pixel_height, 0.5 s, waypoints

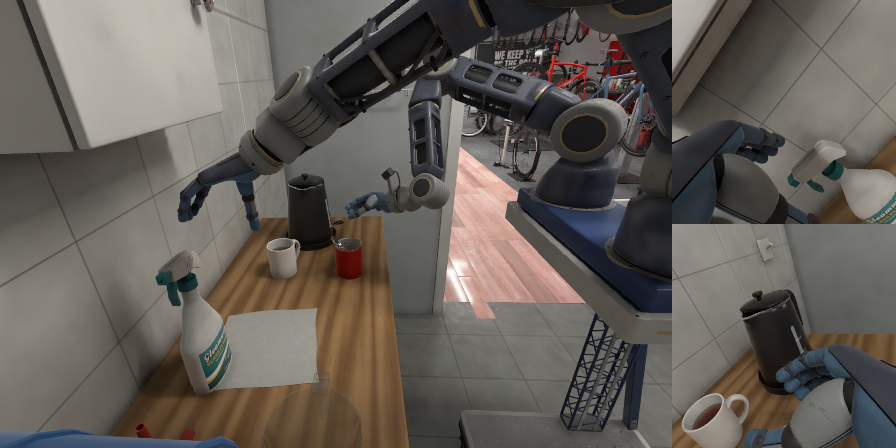R 23 338 810, -90 43 -9, -5 9 99, 50, tips 12 8 104, 18 71 105, 3 71 105, -11 71 102. L -185 194 464, -24 97 2, 97 24 -8, 81, tips 13 10 103, 18 -89 104, 3 -90 105, -11 -90 102. Camera 531, -2 42 91, 100 5 0

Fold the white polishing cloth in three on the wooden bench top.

R344218188506492494505t501497500i500503500m500502500r500503500 L212222329500500498499t500492502i500504501m500502500r500505500
